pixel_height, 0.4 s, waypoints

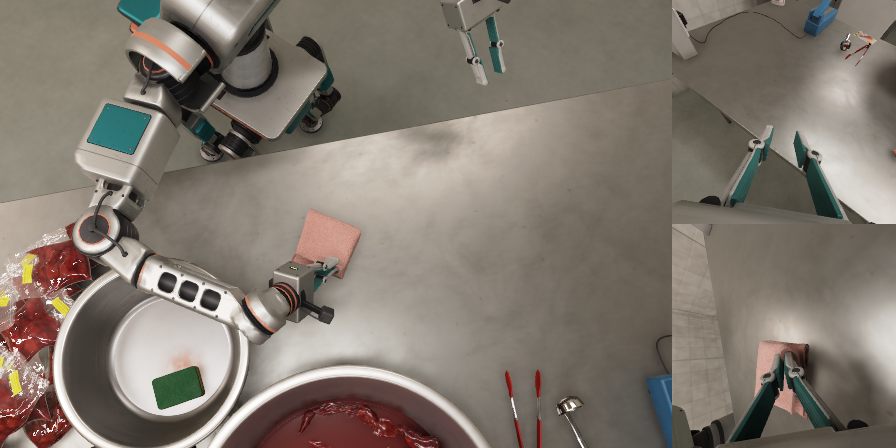R -8 1163 211, 48 73 48, -4 57 -82, 3. L 325 1026 601, 40 74 -54, -80 0 -60, 36. Camera 1219, 0 97 25, 100 0 0

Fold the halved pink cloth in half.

R330264079500500500498 L489069193
